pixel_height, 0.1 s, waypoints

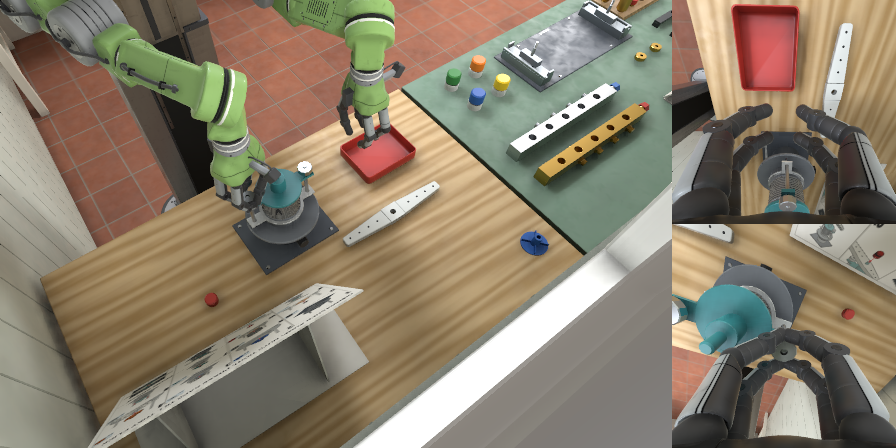R -170 722 499, 0 100 0, -54 0 -84, 0, tips 20 -3 145, 18 6 145, -18 4 145, -18 -5 145. L 52 730 667, 0 100 0, 58 0 -82, 25, tips 18 20 147, 18 -21 147, -18 -21 147, -18 20 147. Base. Camera 901, 0 85 52, 100 0 0

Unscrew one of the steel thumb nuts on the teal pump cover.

R246195182500501500500t499509495i500484492m500485491r500516492 L362131171499499500501t500500500i500500500m500500500r500500500 B500500500
